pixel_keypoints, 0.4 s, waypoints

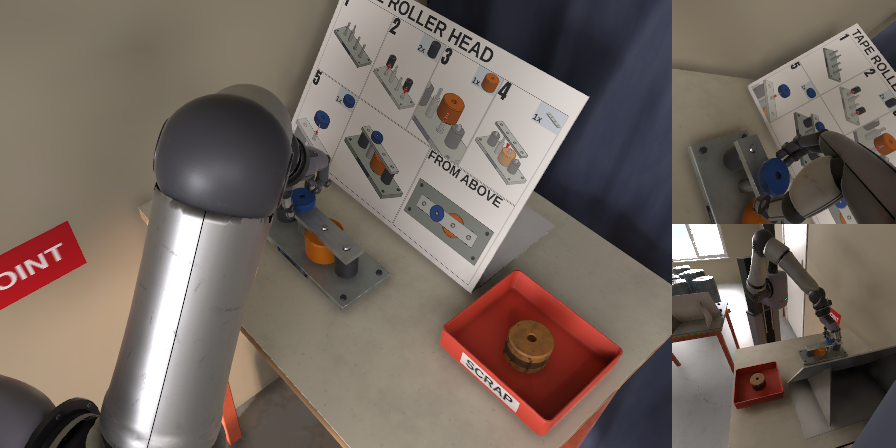R -48 -37 918, 0 67 74, 50 -64 58, 46, tips 13 10 105, 20 69 106, 6 69 106, -8 34 55. Base. Camera 747, 0 -67 -75

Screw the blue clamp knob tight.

R460361500471484499458436503t500500500i500500500m500500500r500500500 B500500500
